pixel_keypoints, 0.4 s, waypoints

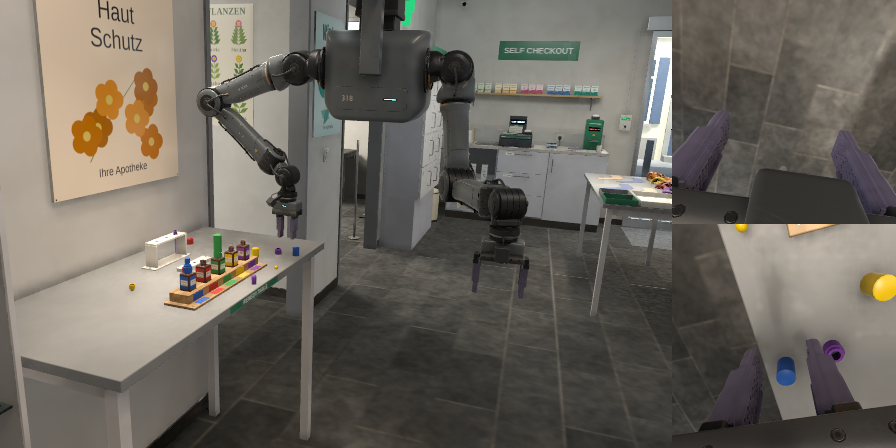R -173 37 1917, -3 97 25, -92 -13 37, 40. L 385 155 1292, -3 97 24, -96 -10 27, 94. Base. Camera 1473, 3 -97 -24

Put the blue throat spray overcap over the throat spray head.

R460472528467522527452518527 L665523500 B500500500
